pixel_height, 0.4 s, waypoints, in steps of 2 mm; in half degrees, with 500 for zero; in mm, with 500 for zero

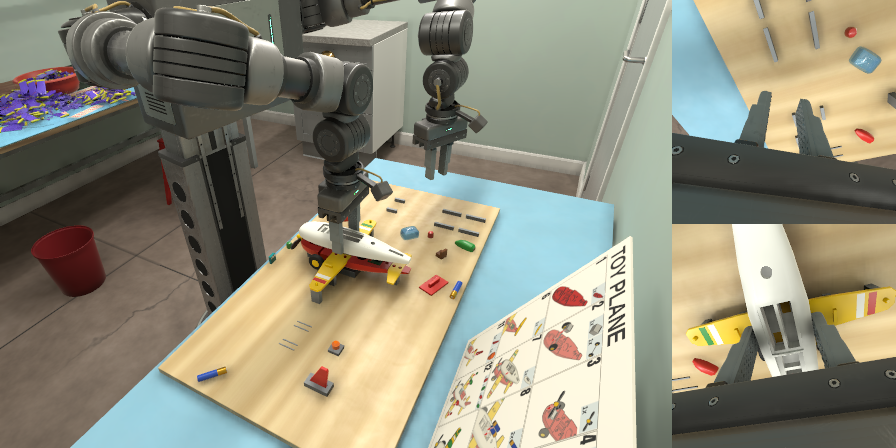R -2 479 652, 0 100 0, -48 0 -88, 56. L 205 446 846, 0 100 0, -86 0 -51, 27. Camera 1364, -3 56 82, 100 4 0

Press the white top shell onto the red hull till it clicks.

R345238441500500500490 L435170459500500500500
